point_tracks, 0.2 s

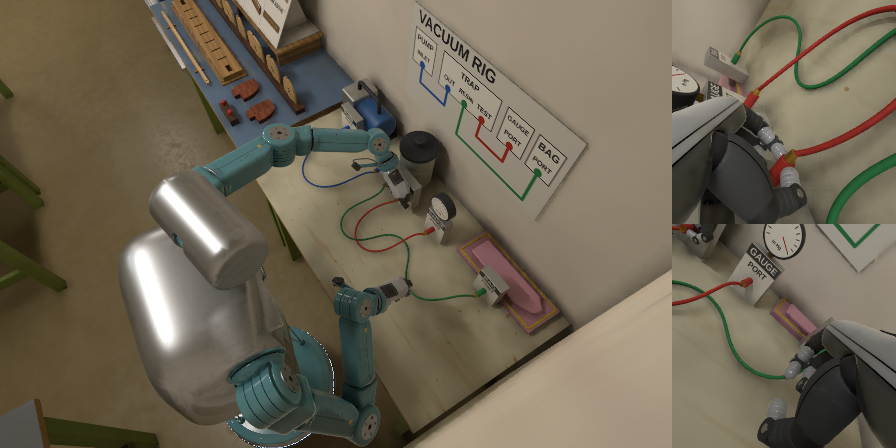R 153 198 1128, 17 43 89, 85 -51 9, 14, tips 17 26 106, 17 68 108, 6 43 74. L 203 -75 1347, 23 39 89, -50 -73 45, 3, tips 19 -33 106, 19 -57 107, 7 -45 63. Base. Camera 1179, -6 -49 -87
0: (390.4, 283.8, 1.022)
1: (387.3, 301.0, 1.127)
2: (398.1, 294.2, 1.130)
3: (0.017, 0.026, 0.106)
4: (0.017, 0.068, 0.108)
5: (0.006, 0.043, 0.074)
10: (395.1, 181.2, 1.241)
11: (396.9, 196.8, 1.353)
12: (401.1, 202.0, 1.342)
13: (0.019, -0.033, 0.106)
14: (0.019, -0.057, 0.107)
15: (0.007, -0.045, 0.063)
base: (0.000, 0.000, 0.000)

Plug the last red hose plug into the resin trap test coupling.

0: (390.5, 283.7, 1.022)
1: (387.4, 300.9, 1.127)
2: (398.2, 294.1, 1.130)
4: (0.018, 0.068, 0.108)
5: (0.006, 0.043, 0.073)
10: (396.0, 180.2, 1.241)
11: (398.1, 196.2, 1.352)
12: (401.7, 200.7, 1.343)
13: (0.019, -0.050, 0.097)
14: (0.022, -0.042, 0.097)
